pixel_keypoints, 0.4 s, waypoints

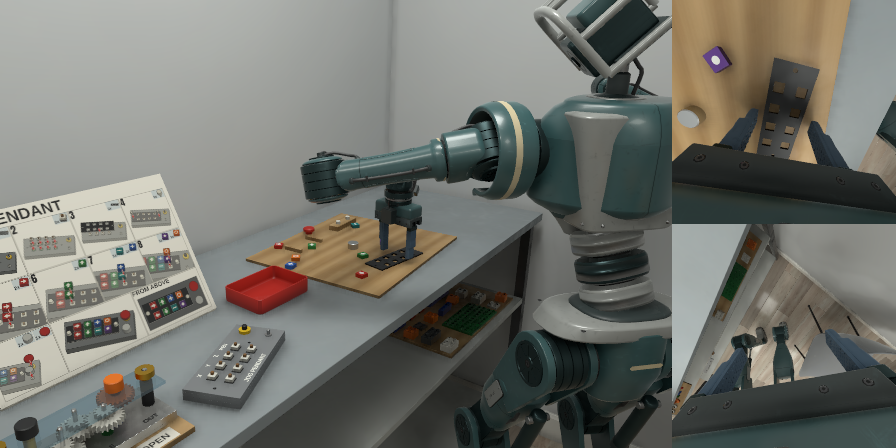R 661 -136 1455, 0 95 33, 98 -6 17, 110. L 150 62 1402, 0 94 33, 70 24 -68, 70. Base. Camera 549, 0 -95 -33

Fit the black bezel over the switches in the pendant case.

L559471501571547501545533501 B500500500
